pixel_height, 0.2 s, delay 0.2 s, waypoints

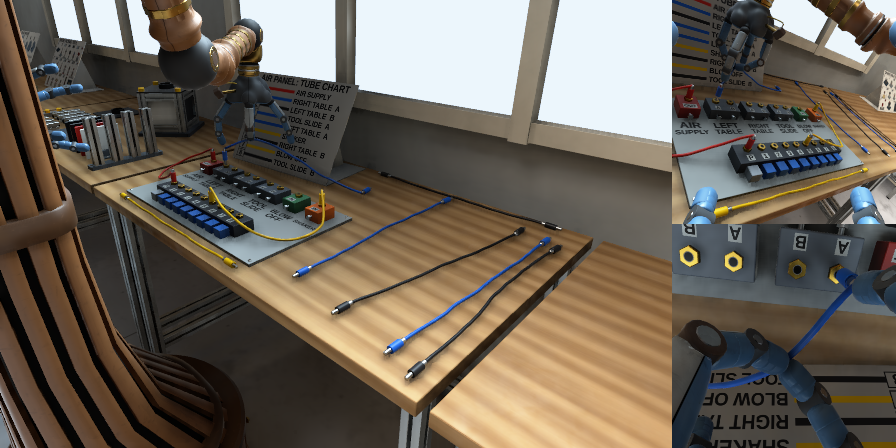R -249 383 1349, -5 100 -1, -12 0 99, 0, tips 0 -9 165, 81 0 180, 0 8 166, -116 0 177. L -664 261 1173, 98 -2 19, 5 -95 -32, 195, tips 0 110 179, 110 0 179, 0 -109 179, -109 0 179. Camera 505, 0 44 90, 100 0 0

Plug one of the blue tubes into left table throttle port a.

R250138122500499500500t500512490i506500499m500483486r499500500 L066110244500499500500t500501500i500500501m500500500r499500500
